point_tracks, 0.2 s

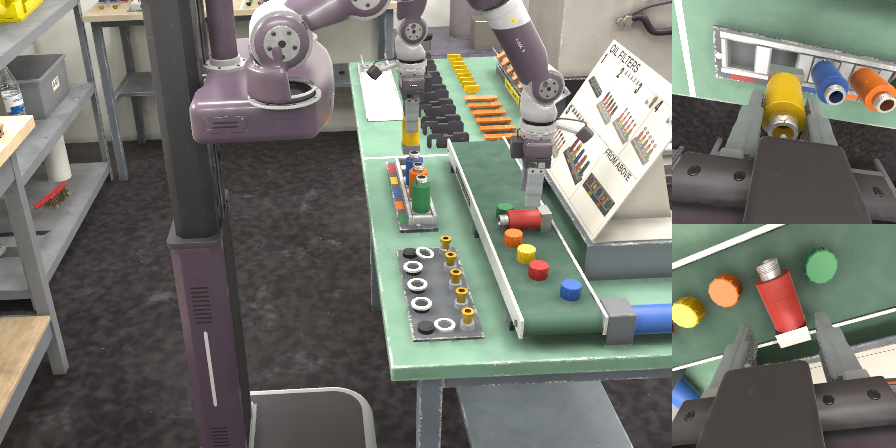R 381 -61 1532, 2 88 48, 10 -48 87, 60. L 174 -235 1825, 4 88 47, 3 47 -88, 40. Base. Camera 1683, -4 -88 -47
0: (535.7, 134.6, 1.475)
1: (531.9, 201.0, 1.497)
2: (527.3, 182.9, 1.567)
10: (410.1, 72.2, 1.768)
11: (411.2, 126.8, 1.798)
12: (408.3, 117.6, 1.851)
base: (0.000, 0.000, 0.000)

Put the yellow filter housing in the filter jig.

0: (536.3, 135.1, 1.475)
1: (532.5, 201.4, 1.498)
2: (527.8, 183.4, 1.568)
10: (409.7, 84.9, 1.782)
11: (410.8, 138.1, 1.818)
12: (408.5, 130.2, 1.861)
